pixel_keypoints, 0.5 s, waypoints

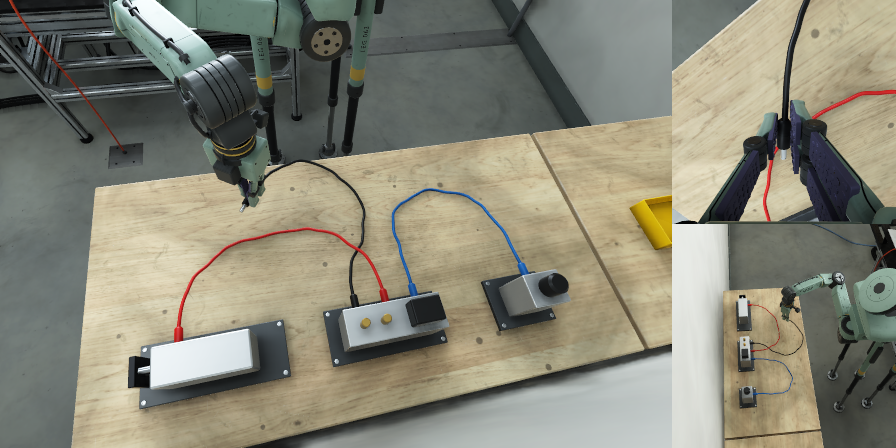R -161 -62 654, -6 41 91, 92 37 -10, 12. Camera 675, 7 -42 -90

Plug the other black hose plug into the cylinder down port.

R375532407387570418398567428
